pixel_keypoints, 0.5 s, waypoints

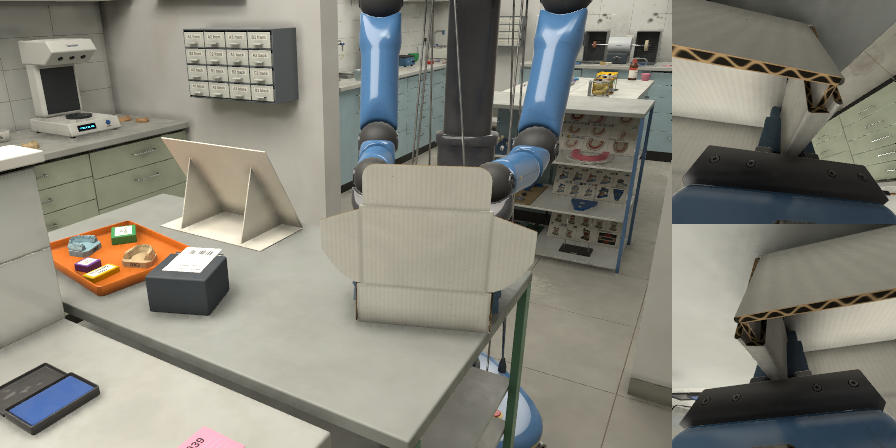R 53 132 1079, -8 100 -5, 98 7 -20, 13. L 272 147 1029, -5 100 -5, 98 4 -22, 14. Base. Camera 526, -2 -94 -35

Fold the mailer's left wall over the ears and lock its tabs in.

R519493548505582550514584551 L628516530631613529616610530 B500500500
